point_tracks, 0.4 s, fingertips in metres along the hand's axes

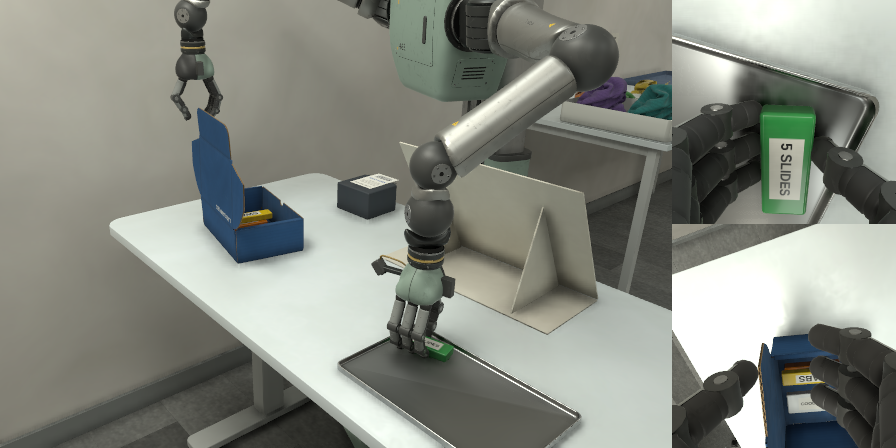R -347 -279 1551, -1 92 38, 89 -16 42, 34, tips 0 -27 145, 23 25 146, 0 25 147, -23 25 147. L 143 198 1064, -2 93 38, 61 -29 74, 29, tips 0 25 144, 23 -22 146, 0 -21 146, -23 -20 146. Base. Camera 1361, 2 -92 -38
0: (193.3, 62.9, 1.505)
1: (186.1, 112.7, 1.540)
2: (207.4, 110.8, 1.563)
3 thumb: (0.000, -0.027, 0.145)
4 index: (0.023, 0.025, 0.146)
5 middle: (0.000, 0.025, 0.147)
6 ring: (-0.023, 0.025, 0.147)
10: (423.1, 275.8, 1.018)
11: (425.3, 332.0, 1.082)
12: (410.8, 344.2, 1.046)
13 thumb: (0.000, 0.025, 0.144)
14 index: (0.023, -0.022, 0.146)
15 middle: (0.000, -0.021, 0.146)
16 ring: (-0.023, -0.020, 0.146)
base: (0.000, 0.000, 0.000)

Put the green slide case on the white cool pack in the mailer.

0: (193.2, 62.9, 1.506)
1: (186.2, 112.7, 1.540)
2: (207.3, 110.8, 1.563)
3 thumb: (0.000, -0.027, 0.144)
4 index: (0.023, 0.024, 0.146)
5 middle: (0.000, 0.025, 0.146)
10: (423.5, 267.1, 1.012)
11: (423.5, 325.9, 1.070)
12: (413.4, 334.3, 1.045)
13 thumb: (0.000, 0.012, 0.140)
14 index: (0.023, -0.016, 0.145)
15 middle: (0.000, -0.013, 0.144)
16 ring: (-0.023, -0.012, 0.144)
